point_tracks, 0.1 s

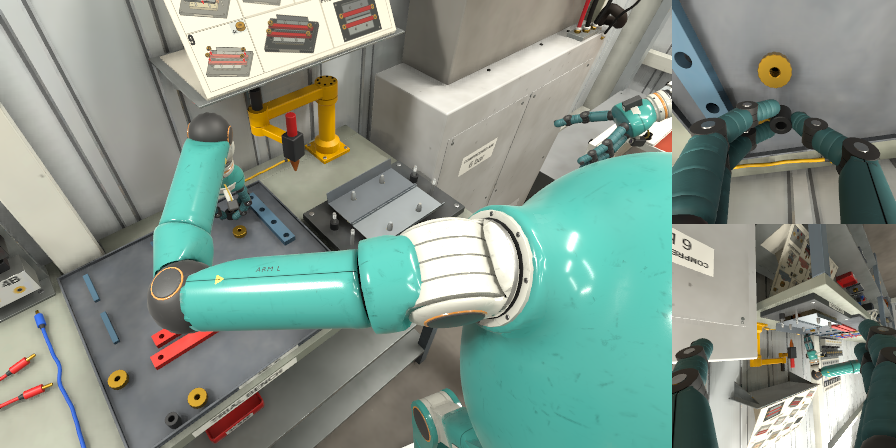R 525 -182 884, -83 36 42, -2 74 -67, 126, tips 0 -75 146, 12 74 147, -12 74 147. L -236 -26 878, -9 55 83, -91 30 -29, 10, tips 0 14 145, 12 -12 146, -12 -14 147. Base. Camera 683, 0 -67 -74
0: (634.7, 114.9, 0.833)
1: (560.5, 121.7, 0.933)
2: (585.5, 161.6, 0.835)
3: (0.000, -0.075, 0.146)
4: (0.012, 0.074, 0.147)
5: (-0.012, 0.074, 0.147)
10: (219.5, 176.1, 0.778)
11: (221.0, 213.3, 0.873)
12: (234.4, 209.4, 0.882)
13: (0.000, 0.014, 0.145)
14: (0.012, -0.012, 0.146)
15: (-0.012, -0.014, 0.147)
base: (0.000, 0.000, 0.000)

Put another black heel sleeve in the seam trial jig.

0: (634.6, 114.7, 0.833)
1: (560.4, 121.7, 0.933)
2: (585.5, 161.5, 0.834)
10: (225.7, 183.4, 0.761)
11: (229.0, 219.9, 0.858)
12: (238.1, 217.2, 0.864)
13: (0.000, 0.004, 0.141)
14: (0.012, -0.005, 0.143)
15: (-0.012, -0.005, 0.143)
